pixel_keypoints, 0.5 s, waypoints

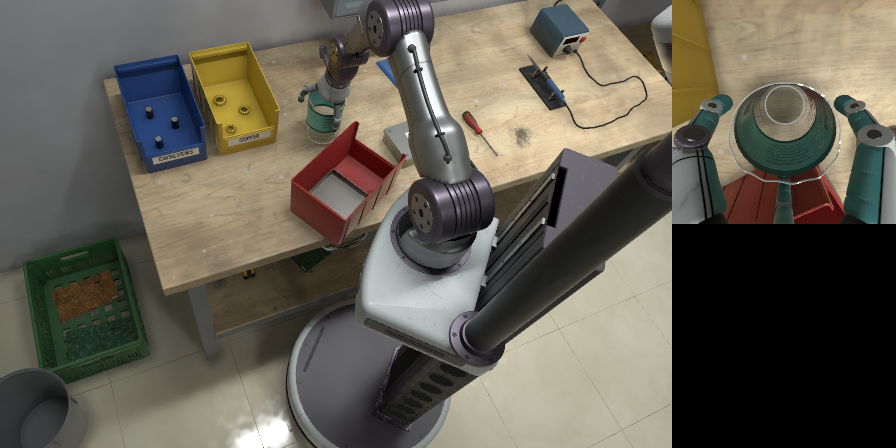R -23 -282 1261, -21 27 94, 95 26 14, 106, tips 0 -61 123, 52 30 123, -51 30 123. Camera 1052, 13 -50 -86

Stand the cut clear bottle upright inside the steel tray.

R500283499471314501507332497t500512500i489494500m511494500
